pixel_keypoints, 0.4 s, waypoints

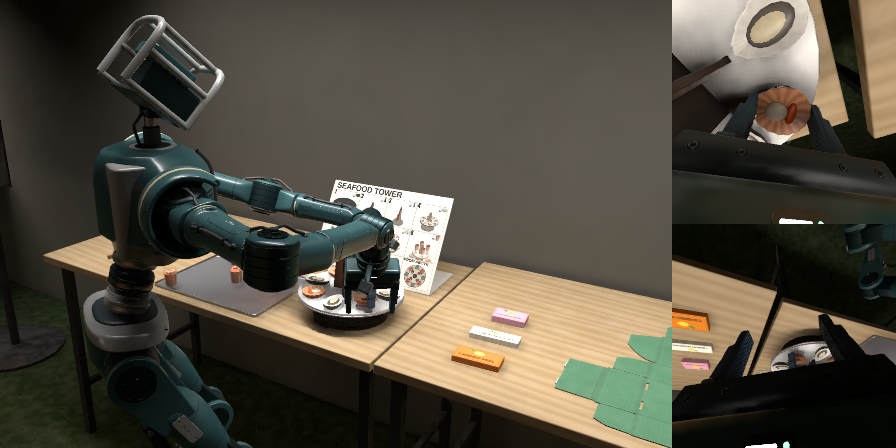R 74 178 1333, -1 80 60, -100 0 -1, 82. L 78 191 1610, 0 95 32, 33 30 -89, 59. Base. Camera 1543, 0 -95 -32

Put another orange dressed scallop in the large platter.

R535559500556622500509622500 L531551502534623505524606500 B500500500
